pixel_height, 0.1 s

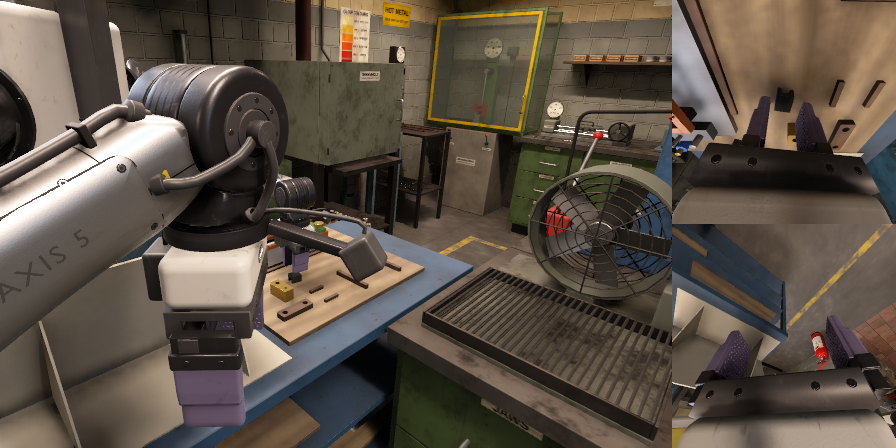R -77 211 255, 0 100 0, 5 0 -100, 94. L -86 450 878, 0 100 0, 57 0 -82, 34. Base. Camera 510, 1 37 93, 100 -3 0

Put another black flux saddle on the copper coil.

R229353299 L295268044500500500500 B500500500
